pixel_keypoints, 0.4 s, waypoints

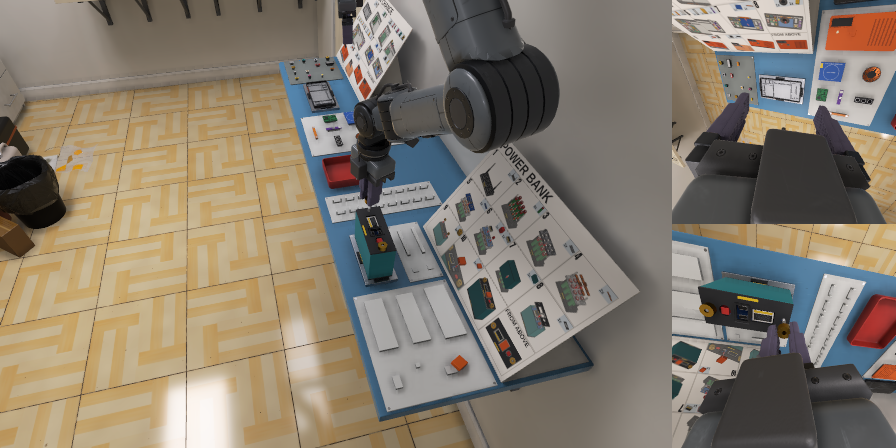R 77 -63 944, 0 68 73, -54 -61 57, 17. L 32 -591 1247, 4 38 93, 4 92 -38, 94. Base. Camera 1622, 0 -68 -73

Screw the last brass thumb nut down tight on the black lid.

R536399508535465513530458502
